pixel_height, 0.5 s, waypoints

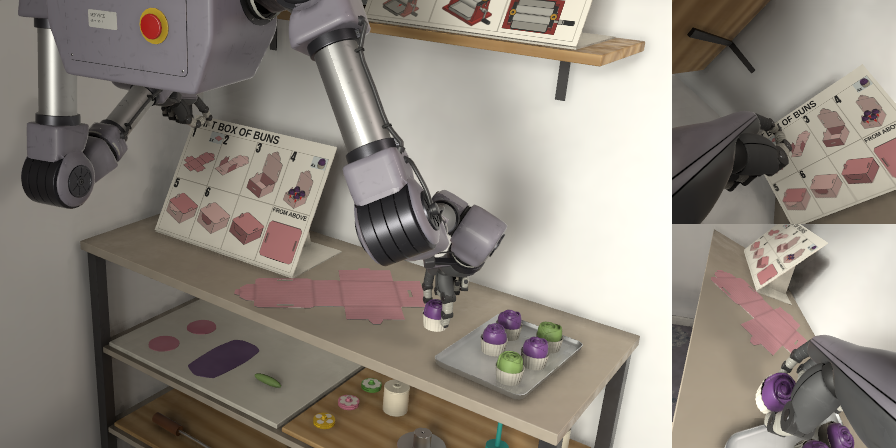R 218 687 1344, 0 100 0, -23 0 97, 29, tips 15 14 124, 23 74 125, 5 44 68, -12 41 61, -27 39 55. L -294 475 1708, 12 96 24, -43 27 -86, 0, tips 33 -78 95, 26 -110 122, 5 -40 63, -11 -38 58, -27 -36 55. Base. Camera 764, 2 36 93, 100 -4 0

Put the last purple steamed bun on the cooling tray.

R475344045500509500485t500504499i499496499m500500501r500500501l500500500 L188134288500500500500t500500501i500500500m500500500r500500500l500500500 B500500500
